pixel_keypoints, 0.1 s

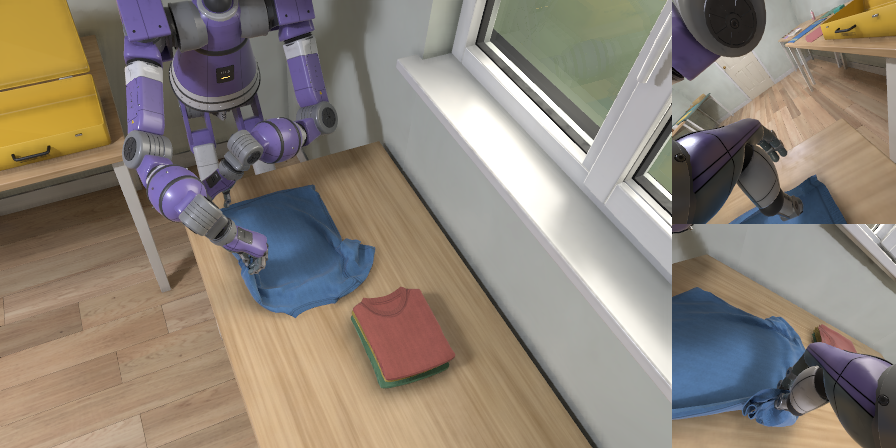R -207 93 1356, -11 64 76, 99 0 15, 0, tips 15 41 125, 22 50 126, 8 50 126, -12 47 121. L -336 -42 1513, -5 64 77, 89 -33 33, 60, tips 15 -9 124, 21 -84 125, 4 -84 125, -12 -85 122. Base. Camera 2013, 3 -63 -77

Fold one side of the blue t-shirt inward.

R418507500413552500424553501t505539479i496477488m497487493r500501500 L370431498389471497363484500t500500500i500500500m500500500r500500500 B500500500
